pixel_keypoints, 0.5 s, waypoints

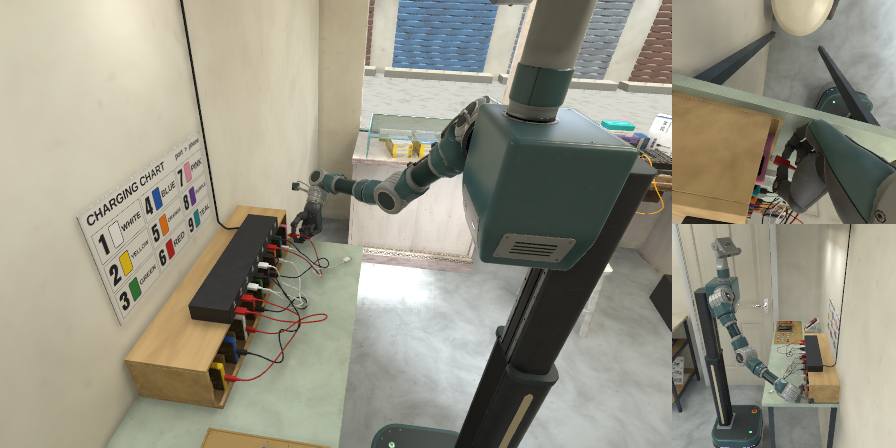R -139 41 1193, -49 54 -69, 16 83 53, 2, tips 18 34 106, 19 57 108, 7 45 63, -10 43 57, -22 41 51. Base. Camera 731, 3 -84 -54

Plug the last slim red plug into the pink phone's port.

R474489500455515503455521499t501505498i501495497m500500501r500500500l500500500 B500500500
